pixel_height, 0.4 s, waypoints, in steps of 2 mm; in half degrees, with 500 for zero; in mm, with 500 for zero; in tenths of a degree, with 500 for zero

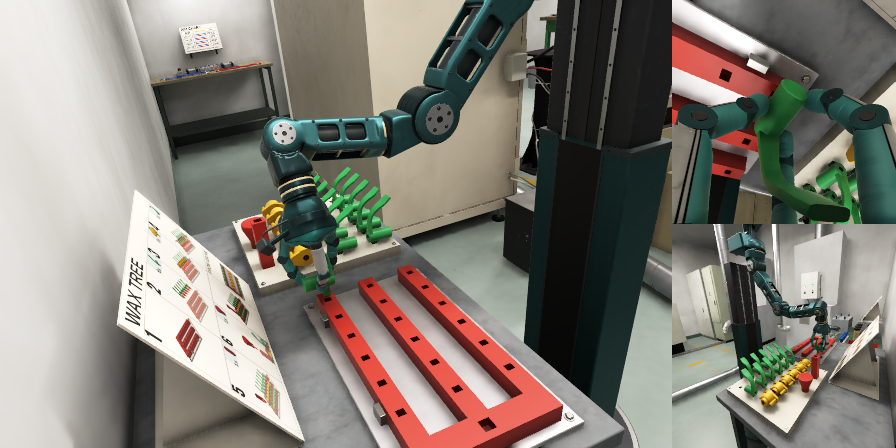R -88 428 667, 1 100 9, -35 -9 93, 35, tips 0 -23 153, 24 14 155, -23 13 155. Base. Camera 1369, -6 44 90, 99 13 0

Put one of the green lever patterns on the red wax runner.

R317277468506500502485t500516493i494496498m507496498 B500500500
